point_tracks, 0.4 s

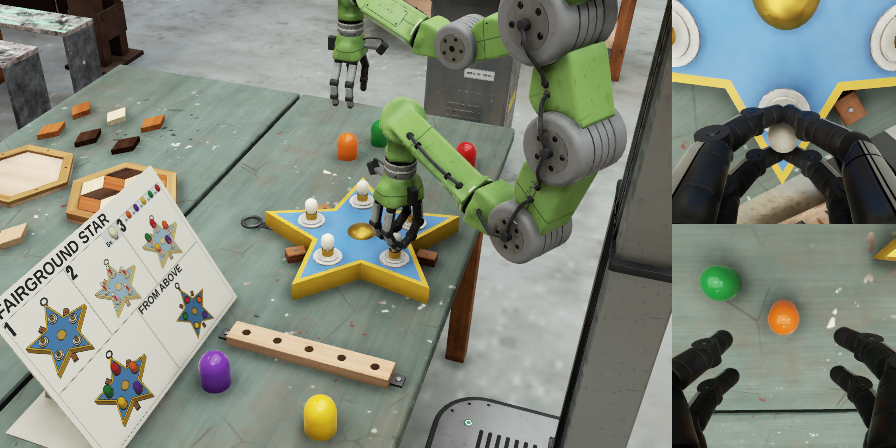R 33 -314 1802, 0 82 57, -34 53 -78, 82, tips 18 -49 147, 18 49 147, -18 49 147, -18 -49 147. L 116 28 1456, 0 83 56, 84 -31 45, 0, tips 19 4 146, 18 -6 146, -18 -5 146, -18 5 146. Base. Camera 941, 0 -82 -57
0: (349.4, 43.7, 1.734)
1: (355.5, 83.5, 1.842)
2: (341.8, 100.4, 1.763)
3: (0.018, -0.049, 0.147)
4: (0.018, 0.049, 0.147)
5: (-0.018, 0.049, 0.147)
6: (-0.018, -0.049, 0.147)
10: (398.0, 184.7, 1.389)
11: (399.0, 236.1, 1.461)
12: (390.7, 239.3, 1.452)
13: (0.019, 0.004, 0.146)
14: (0.018, -0.006, 0.146)
15: (-0.018, -0.005, 0.146)
16: (-0.018, 0.005, 0.146)
base: (0.000, 0.000, 0.000)

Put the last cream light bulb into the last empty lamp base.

0: (349.3, 43.5, 1.734)
1: (355.4, 83.3, 1.842)
2: (341.6, 100.3, 1.763)
10: (398.0, 184.9, 1.389)
11: (399.9, 237.2, 1.459)
12: (390.1, 238.7, 1.455)
13: (0.018, -0.011, 0.138)
14: (0.018, 0.019, 0.132)
15: (-0.018, 0.018, 0.133)
16: (-0.018, -0.018, 0.132)
